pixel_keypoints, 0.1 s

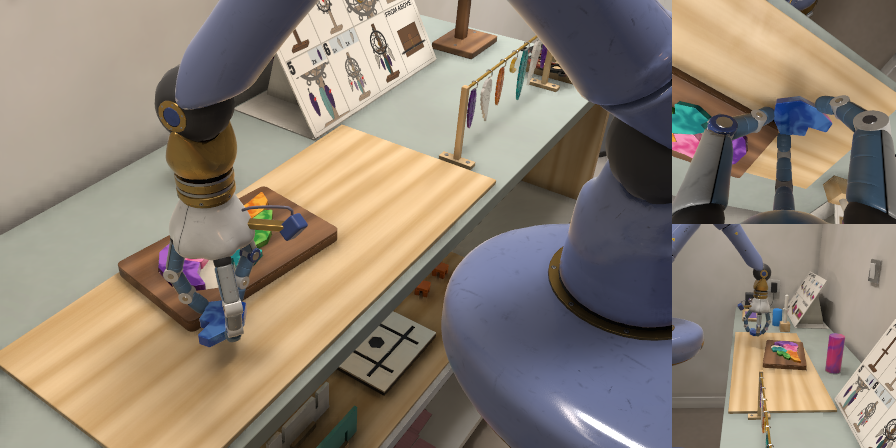R -131 91 831, 1 82 57, -62 45 -64, 45, tips 0 -21 147, 41 24 146, -20 12 147. Base. Camera 640, 0 -80 -60

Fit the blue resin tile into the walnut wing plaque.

R376473518406594501366613527t500504499i493496499m507497498 B500500500
